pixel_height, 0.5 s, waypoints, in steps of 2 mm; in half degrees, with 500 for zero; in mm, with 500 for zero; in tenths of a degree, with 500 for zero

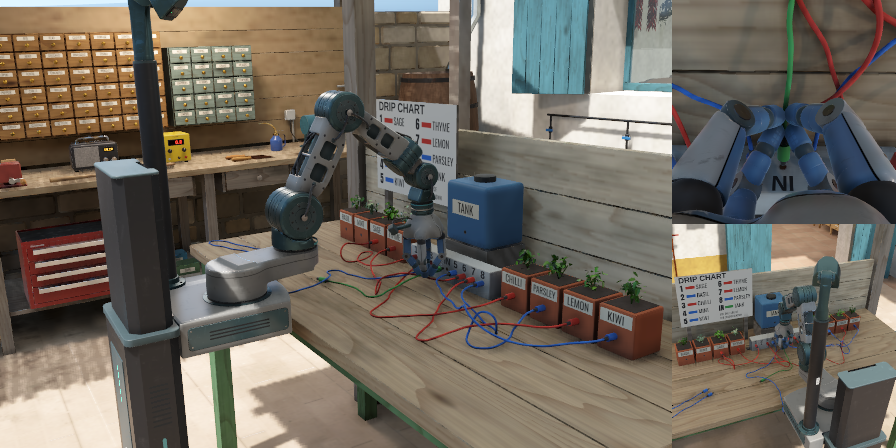R 221 574 1755, 5 100 3, 26 -4 97, 7, tips 0 -12 159, 14 0 159, 0 14 159, -13 0 159. Base. Camera 1466, -1 24 97, 100 3 0

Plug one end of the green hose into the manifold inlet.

R429268446497500504493t500507496i491500496m500491496r510500495 B500500500
